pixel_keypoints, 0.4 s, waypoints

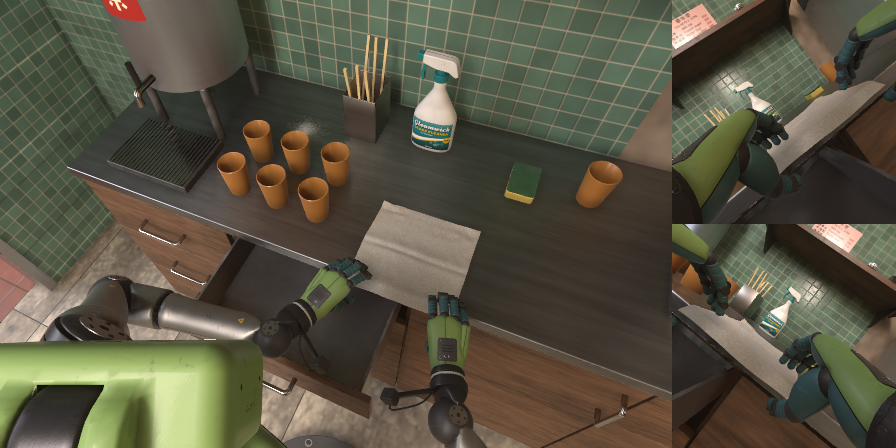R 201 188 905, 12 -18 98, 2 -98 -19, 52, tips 15 13 124, 21 81 126, 4 81 125, -13 81 122, -28 83 109. L 47 137 954, 54 0 84, -48 82 30, 52, tips 14 -13 124, 21 -81 125, 4 -81 125, -12 -81 122, -28 -83 109. Camera 1771, -7 -56 -82

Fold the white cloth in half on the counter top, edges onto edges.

R607666532598649529601599522t500500500i500500500m500500500r500500500l500500500 L494597530516602528533561521t500500500i500499500m500500500r500500500l500500500
